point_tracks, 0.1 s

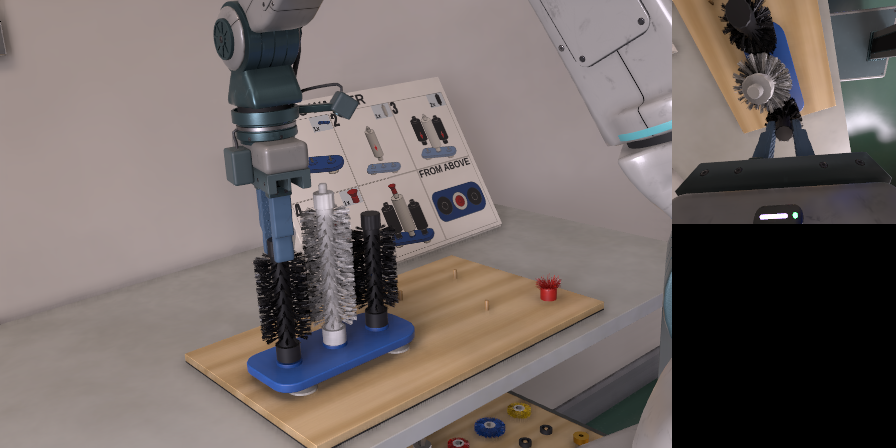R -63 24 826, 7 95 29, 41 24 -88, 23. Camera 434, -7 -95 -29
0: (266.5, 136.2, 0.791)
1: (270.5, 239.7, 0.845)
2: (284.1, 250.3, 0.807)

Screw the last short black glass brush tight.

0: (266.3, 135.4, 0.791)
1: (273.5, 239.2, 0.843)
2: (280.6, 249.2, 0.809)
